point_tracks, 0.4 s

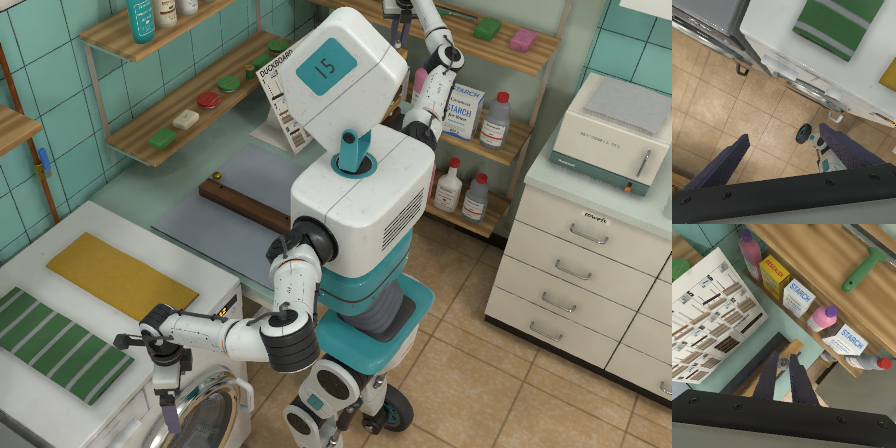R 197 -587 2194, -7 46 89, 100 -2 9, 20. L -338 371 1459, -4 71 70, -9 -70 71, 128. Base. Camera 2254, 5 -71 -71
0: (402.6, 12.0, 2.087)
1: (390.5, 39.4, 2.192)
2: (402.9, 39.5, 2.196)
10: (168.9, 365.5, 1.374)
11: (178.5, 367.7, 1.511)
12: (173.3, 429.2, 1.406)
base: (0.000, 0.000, 0.000)

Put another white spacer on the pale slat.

0: (401.7, 17.8, 2.100)
1: (392.8, 44.7, 2.206)
2: (399.1, 44.7, 2.208)
10: (169.0, 365.4, 1.374)
11: (178.5, 367.7, 1.511)
12: (173.4, 429.2, 1.406)
